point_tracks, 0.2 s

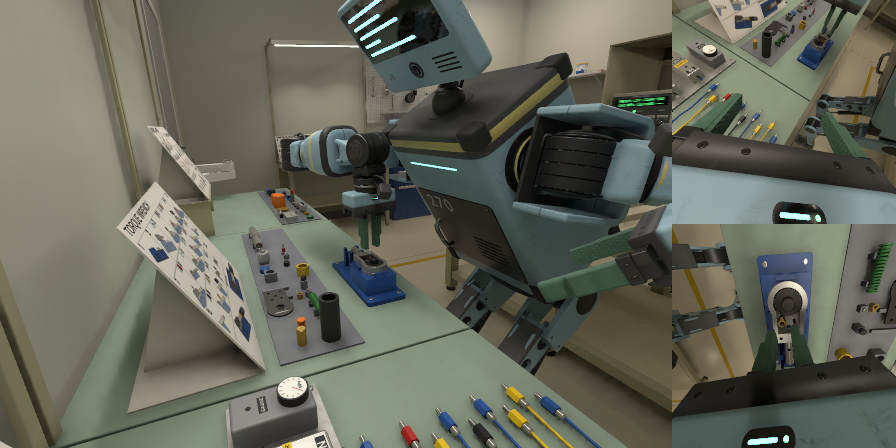R 78 42 782, 5 96 29, -87 19 -46, 20. L 263 52 382, -53 41 74, 72 -23 65, 110. Base. Camera 368, -6 -96 -28
0: (367.9, 189.5, 0.747)
1: (376.4, 239.3, 0.791)
2: (362.0, 243.0, 0.772)
10: (714.9, 225.6, 0.294)
11: (583.9, 252.5, 0.425)
12: (552.0, 290.2, 0.340)
base: (0.000, 0.000, 0.000)

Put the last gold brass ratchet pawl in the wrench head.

0: (363.3, 188.7, 0.742)
1: (371.2, 238.5, 0.788)
2: (358.2, 242.8, 0.765)
10: (715.2, 225.8, 0.294)
11: (584.1, 252.6, 0.425)
12: (552.2, 290.4, 0.340)
